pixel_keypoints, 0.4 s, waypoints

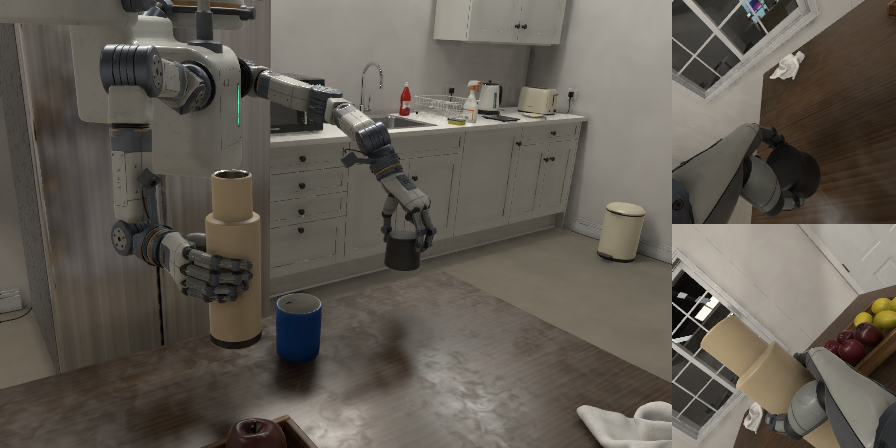R -129 51 813, 100 9 2, -1 27 -96, 54, tips 16 13 124, 20 83 125, 4 81 125, -13 83 121, -28 88 109. L 139 36 1163, -4 95 32, -76 -24 60, 64, tips 16 -8 125, 24 -87 125, 7 -87 125, -10 -43 56, -22 -42 51. Camera 539, 4 -95 -32

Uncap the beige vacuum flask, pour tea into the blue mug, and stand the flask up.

R328570513413571504407593523t504546487i500478498m500488497r501492499l501497501 L570464510551540506578553514t504451486i497527496m500524495r500500500l501500500
